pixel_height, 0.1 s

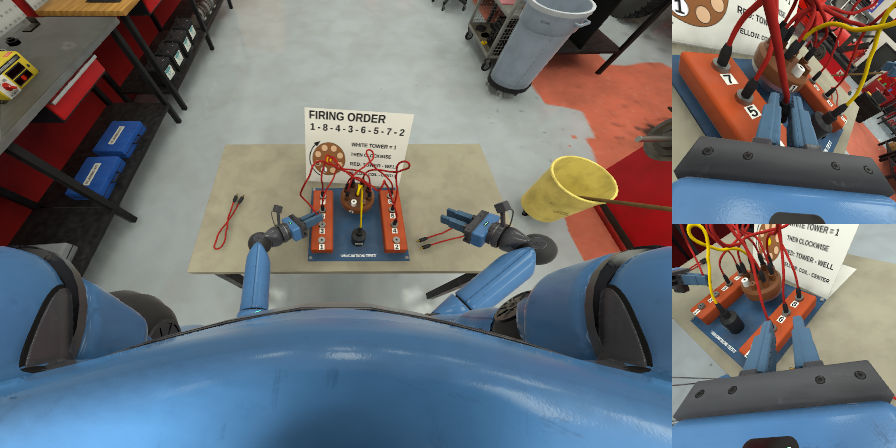R 349 611 338, -61 45 66, 73 0 68, 23. L -67 724 400, 81 19 55, 58 -42 -70, 14. Base. Head 0 63. Camera 832, 0 89 45, 100 0 0

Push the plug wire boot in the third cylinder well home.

R447215221 L317218107516506523487 B500500500
